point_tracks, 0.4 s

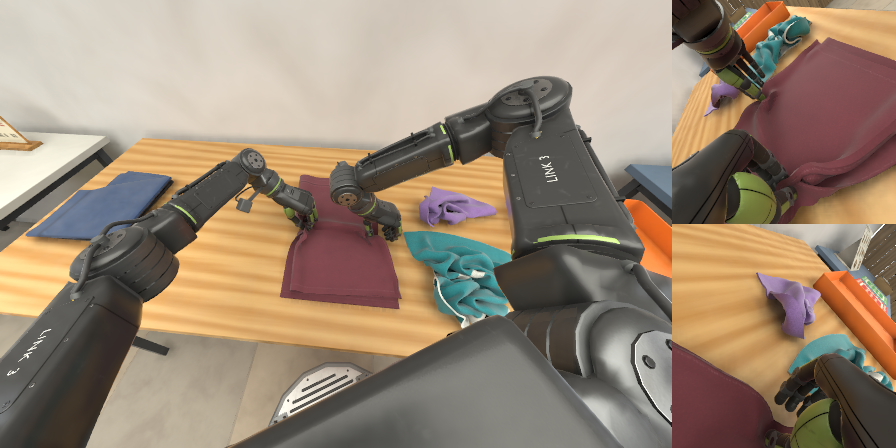R 119 20 628, 0 65 76, 97 -18 15, 27, tips 15 25 125, 21 67 125, 4 67 126, -12 64 121, -28 68 110. L -94 7 651, 4 64 77, -99 -5 10, 0, tips 17 -46 122, 16 -60 126, 4 -53 124, -13 -50 122, -28 -52 109. Base. Head -22 50. Camera 528, 0 -64 -77
0: (384.6, 198.8, 0.537)
1: (369.6, 231.5, 0.625)
2: (385.3, 228.5, 0.632)
3: (0.015, 0.025, 0.125)
4: (0.021, 0.067, 0.125)
5: (0.004, 0.067, 0.126)
6: (-0.012, 0.064, 0.121)
7: (-0.028, 0.068, 0.110)
10: (295.2, 195.2, 0.559)
11: (299.2, 225.3, 0.652)
12: (305.9, 225.6, 0.650)
13: (0.017, -0.046, 0.122)
14: (0.016, -0.060, 0.126)
15: (0.004, -0.053, 0.124)
16: (-0.013, -0.050, 0.122)
17: (-0.028, -0.052, 0.109)
base: (0.000, 0.000, 0.000)
head: (-0.386, 0.873)

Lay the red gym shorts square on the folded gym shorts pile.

0: (384.8, 197.2, 0.533)
1: (367.6, 232.8, 0.616)
2: (387.4, 224.9, 0.634)
3: (0.015, 0.016, 0.125)
4: (0.021, 0.078, 0.125)
5: (0.004, 0.078, 0.125)
6: (-0.013, 0.079, 0.122)
7: (-0.028, 0.081, 0.109)
10: (295.3, 195.4, 0.559)
11: (299.2, 225.4, 0.653)
12: (305.9, 225.7, 0.651)
13: (0.019, -0.071, 0.109)
14: (0.020, -0.038, 0.117)
15: (0.004, -0.047, 0.121)
